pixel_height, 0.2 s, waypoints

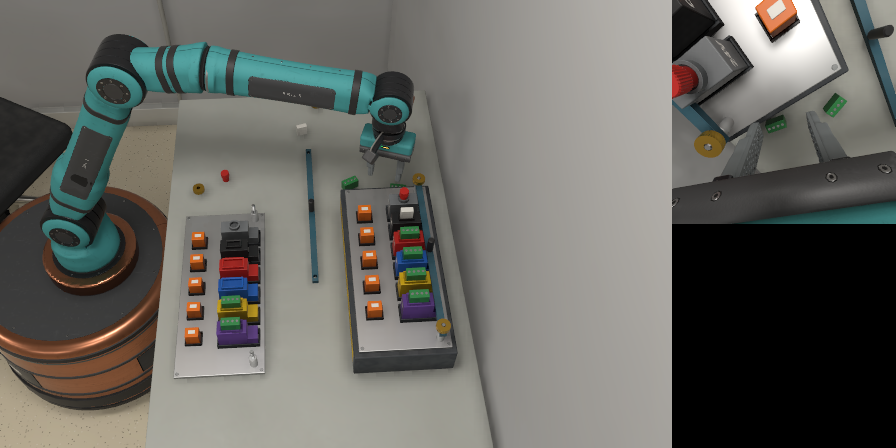R 111 1217 1038, -1 100 0, -96 0 28, 52. Camera 1338, 0 81 59, 100 0 0

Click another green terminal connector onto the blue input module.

R396173079500486500500
